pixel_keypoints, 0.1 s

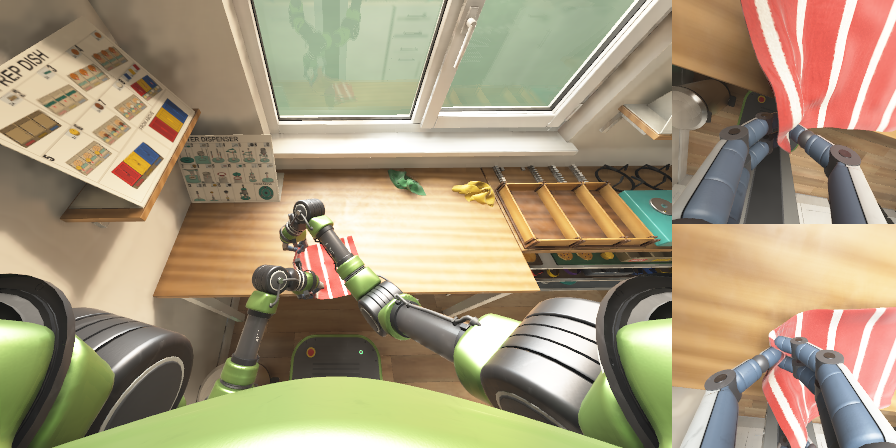R -145 95 866, 2 52 85, 96 -25 14, 0, tips 0 -11 144, 12 -2 145, -12 -2 146. L -88 240 784, 7 51 86, 96 -27 9, 0, tips 0 10 145, 12 -3 147, -12 -1 146. Base. Head 0 58. Camera 1640, 0 -53 -85

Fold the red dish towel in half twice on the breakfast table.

R464504478465529478470527479t500527484i500480488m500479487 L474580478484593481475598480t500471482i500524486m500523486 B500500500
